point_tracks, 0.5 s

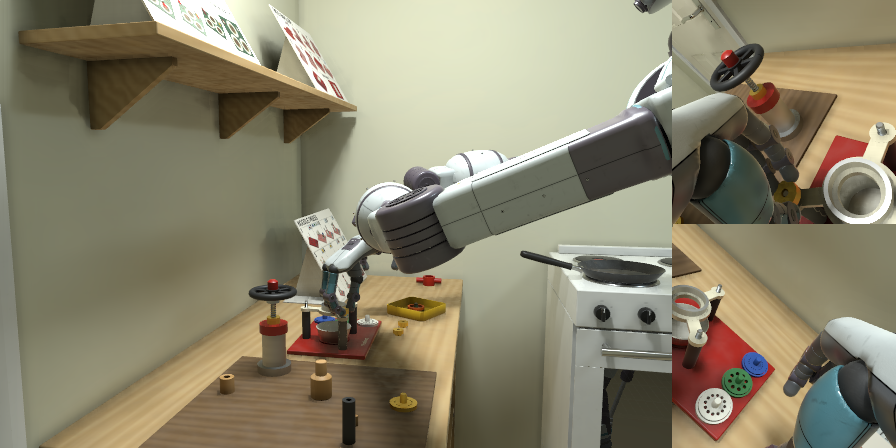R 122 110 1534, 1 99 12, -100 1 -1, 38, tips 22 18 153, 21 98 155, 8 54 93. L 17 190 1282, 0 99 12, 76 -8 65, 17, tips 20 -38 152, 34 -76 154, 8 -74 153. Base. Camera 457, -1 -99 -12
0: (379.1, 219.6, 1.519)
1: (389.5, 262.5, 1.534)
2: (368.8, 262.8, 1.533)
3: (0.022, 0.018, 0.153)
4: (0.021, 0.098, 0.155)
5: (0.008, 0.054, 0.093)
10: (342.2, 254.1, 1.268)
11: (348.1, 303.8, 1.294)
12: (336.2, 306.6, 1.270)
13: (0.020, -0.038, 0.152)
14: (0.034, -0.076, 0.154)
15: (0.008, -0.074, 0.153)
base: (0.000, 0.000, 0.000)

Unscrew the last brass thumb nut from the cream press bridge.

0: (379.1, 219.8, 1.519)
1: (389.5, 262.7, 1.534)
2: (368.7, 263.0, 1.533)
3: (0.021, 0.018, 0.153)
4: (0.022, 0.097, 0.155)
10: (341.4, 253.6, 1.269)
11: (345.1, 303.9, 1.290)
12: (338.0, 305.6, 1.276)
13: (0.023, -0.047, 0.150)
14: (0.033, -0.072, 0.153)
15: (0.008, -0.071, 0.153)
